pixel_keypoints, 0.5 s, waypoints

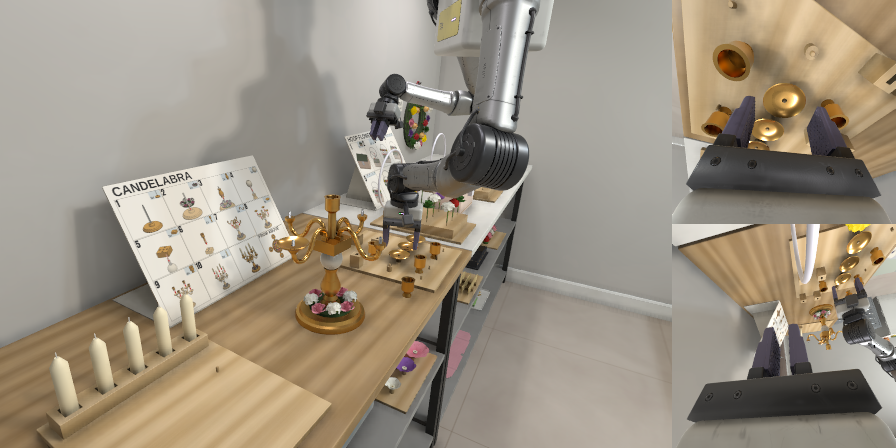R 134 -290 1303, -31 93 -18, 85 19 -48, 15. L 171 46 1061, -2 94 35, -97 -11 22, 66. Base. Camera 473, 2 -94 -34

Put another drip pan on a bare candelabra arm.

R550317500 L566479512 B500500500
